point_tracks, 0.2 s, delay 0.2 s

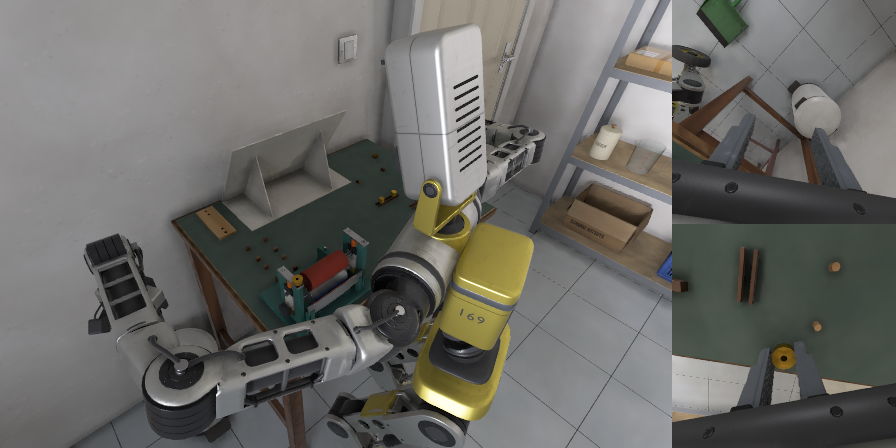R 364 -184 1397, -2 76 65, -91 -29 31, 23. L -375 211 766, -3 76 65, -95 -23 23, 60. Base. Camera 805, 2 -76 -65
0: (441.8, 142.8, 1.319)
1: (440.9, 173.9, 1.390)
2: (429.3, 170.9, 1.404)
10: (127.0, 289.8, 0.688)
11: (130.1, 322.9, 0.775)
12: (163.7, 334.6, 0.757)
base: (0.000, 0.000, 0.000)

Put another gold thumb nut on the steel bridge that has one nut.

0: (433.0, 135.8, 1.229)
1: (429.4, 168.1, 1.306)
2: (423.4, 167.6, 1.308)
10: (127.1, 289.9, 0.688)
11: (130.1, 323.0, 0.775)
12: (163.8, 334.7, 0.757)
